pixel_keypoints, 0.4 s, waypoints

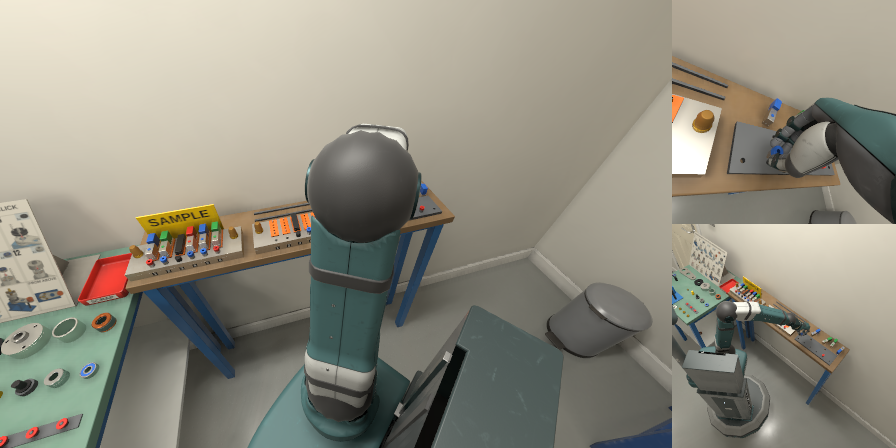R 114 -64 792, 1 71 70, 24 -68 69, 8, tips 15 33 124, 24 56 126, 6 55 125. Base. Head -53 44. Camera 600, 0 -72 -69

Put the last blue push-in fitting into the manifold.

R486433451487486460487480453t501508498i499495498m500498499 B500500500
